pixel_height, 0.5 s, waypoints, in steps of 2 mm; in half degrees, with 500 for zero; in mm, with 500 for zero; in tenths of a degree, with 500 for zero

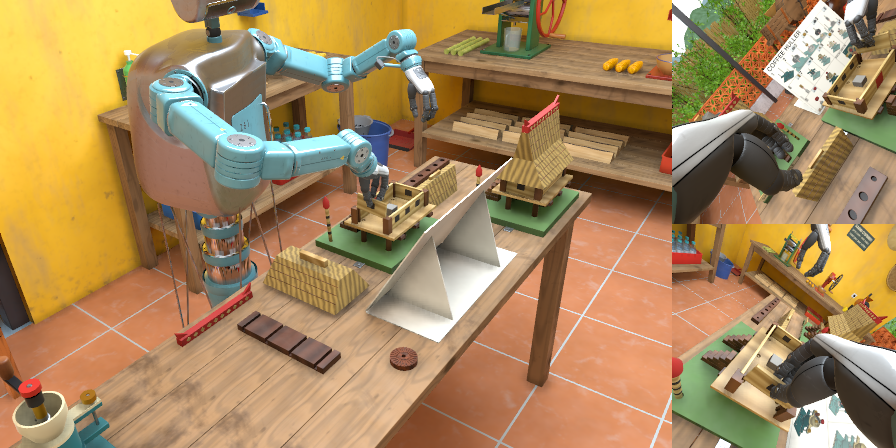R 56 717 1360, -7 99 9, 68 -2 74, 1, tips 15 38 125, 24 53 126, 6 55 125. L 219 624 1709, 0 100 0, -58 0 81, 27, tips 16 -26 124, 24 -68 126, 6 -68 125. Base. Camera 1641, -2 50 87, 100 5 0

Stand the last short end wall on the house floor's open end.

R372201460500499500499t502514495i498491497m499495497 Lt500499500i500500500m500500500 B500500500
